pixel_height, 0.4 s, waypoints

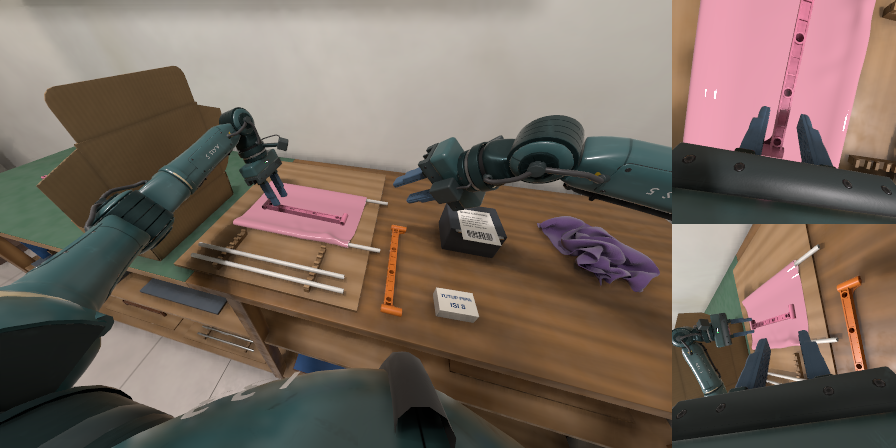R 141 247 376, -51 64 57, 68 71 -19, 36. L -164 373 531, 33 94 -10, -30 0 -95, 34. Base. Head 15 42. Camera 431, 0 67 74, 100 0 0

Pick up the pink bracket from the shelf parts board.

R406189184500500500500 L282203036500499500500 E500500
